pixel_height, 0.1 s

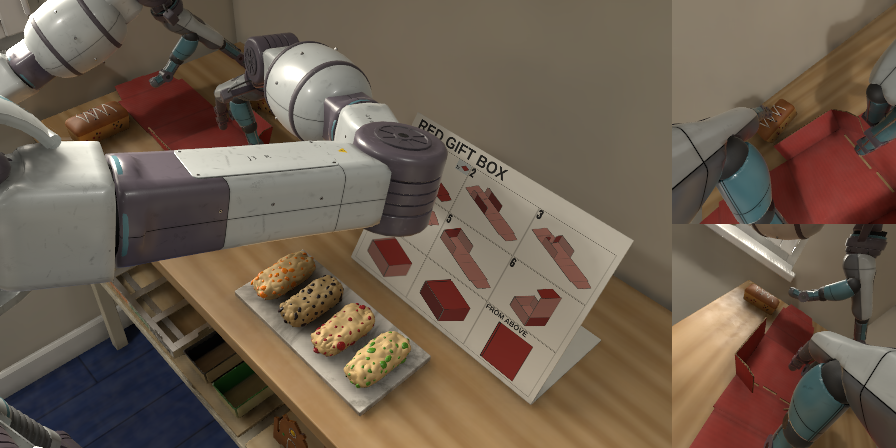R -193 823 1132, 1 100 -2, -61 2 79, 85, tips 21 -14 152, 22 129 153, 8 54 93. L -296 795 1294, -18 97 -14, -77 -23 -59, 119, tips 21 44 130, 38 -177 120, 6 -190 126. Base. Camera 938, 0 68 73, 100 0 0

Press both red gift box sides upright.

R234141090502500501501t500500499i500501500m500500500 L199084140t501500499i500500500m500500501 B500500500
